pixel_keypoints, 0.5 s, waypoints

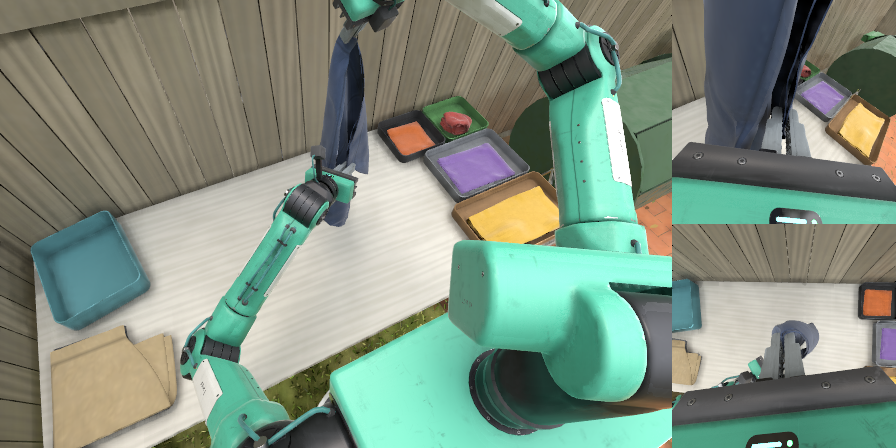R 24 -342 644, -35 9 93, 78 -52 34, 3. L 30 -139 880, 44 -49 75, 89 33 -30, 6. Base. Camera 1067, 2 -53 -85

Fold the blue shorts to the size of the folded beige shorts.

R537130504512200514521197508 L461424458490411476484405473 B500500500
